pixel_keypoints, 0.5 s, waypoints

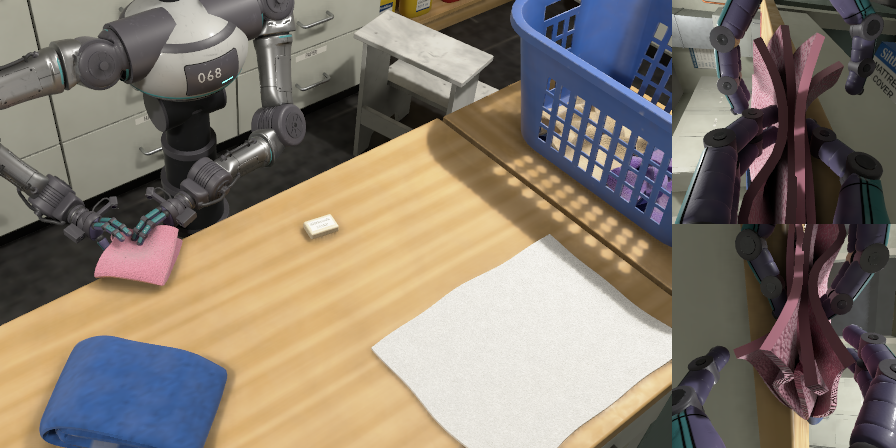R -363 42 1448, 80 53 -27, 16 -63 -76, 66, tips 0 -39 96, 8 39 97, -8 38 97. L -334 28 1446, -62 63 -46, 4 61 79, 9, tips 0 14 96, 8 -6 97, -8 -7 98. Camera 1076, 5 -70 -71

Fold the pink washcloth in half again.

R239479497290553494289514501t500504500i500491500m500491500 L354458500306529498304518502t500481491i500515492m500516492
